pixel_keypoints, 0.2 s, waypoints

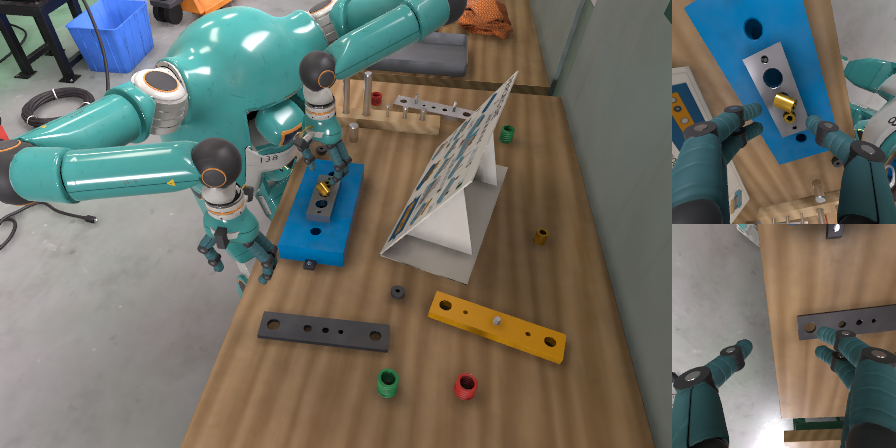R -168 79 841, 1 71 71, 98 13 -15, 69, tips 0 -44 146, 12 43 146, -12 42 146. L -26 -117 1040, 3 70 71, -80 -41 43, 47, tips 0 33 145, 12 -31 147, -12 -31 146. Base. Camera 784, -1 -70 -71

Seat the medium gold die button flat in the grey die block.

R393495499381560501431571500t500500500i500500500m500500500 L485364511478423512496441509t500500500i500500500m500500500 B499500500
